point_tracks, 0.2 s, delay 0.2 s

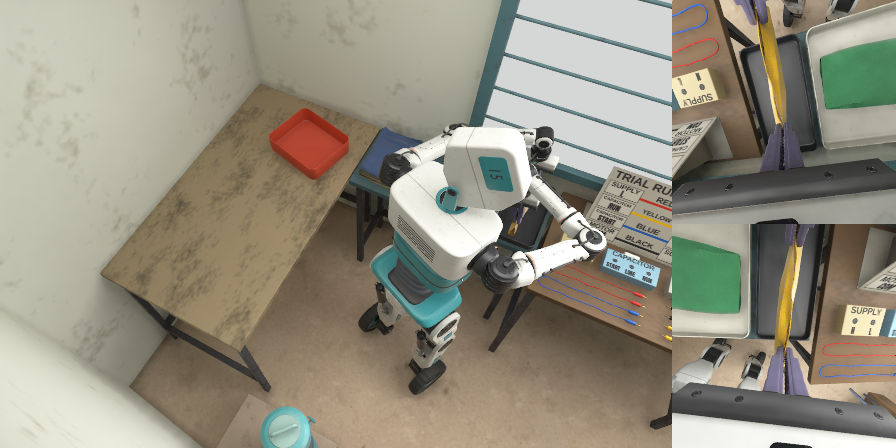R 676 -16 1890, 19 58 79, 83 34 -45, 4. L 764 -154 1971, 15 57 81, -83 -37 42, 3. Base. Camera 2596, -4 -52 -85
0: (519.6, 198.6, 1.795)
1: (513.1, 217.5, 1.896)
2: (519.5, 219.7, 1.885)
10: (536.6, 162.9, 1.874)
11: (528.5, 182.4, 1.976)
12: (534.4, 184.4, 1.966)
base: (0.000, 0.000, 0.000)

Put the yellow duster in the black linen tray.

0: (519.6, 197.4, 1.829)
1: (517.6, 216.9, 1.923)
2: (524.1, 218.4, 1.910)
10: (533.8, 161.1, 1.910)
11: (530.2, 181.4, 2.007)
12: (536.4, 182.7, 1.994)
